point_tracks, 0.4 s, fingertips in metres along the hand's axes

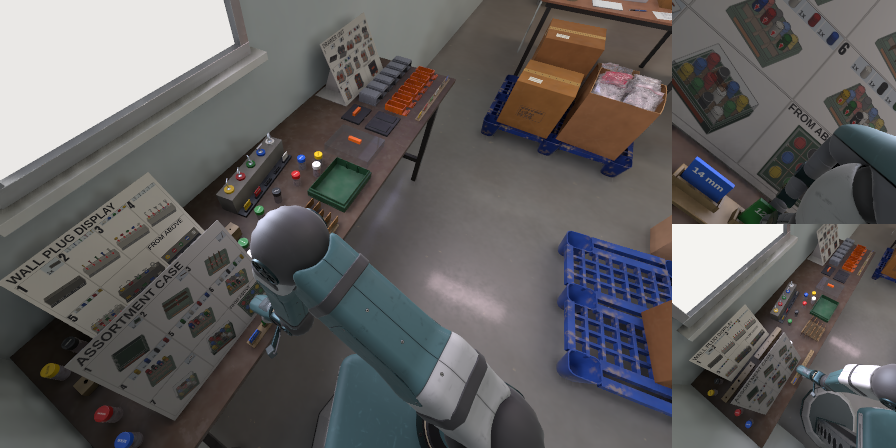R -203 269 874, -8 53 85, -80 -55 26, 0, tips 15 40 124, 16 54 125, 6 44 71. Base. Camera 910, 0 -58 -82
0: (259.8, 302.9, 0.772)
1: (267.7, 317.5, 0.871)
2: (262.6, 313.2, 0.876)
3 thumb: (0.015, 0.040, 0.124)
4 index: (0.016, 0.054, 0.125)
5 middle: (0.006, 0.044, 0.071)
base: (0.000, 0.000, 0.000)

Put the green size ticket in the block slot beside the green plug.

0: (257.2, 299.7, 0.753)
1: (265.7, 315.0, 0.852)
2: (260.4, 310.5, 0.857)
3 thumb: (0.016, 0.046, 0.122)
4 index: (0.017, 0.049, 0.123)
5 middle: (0.006, 0.044, 0.066)
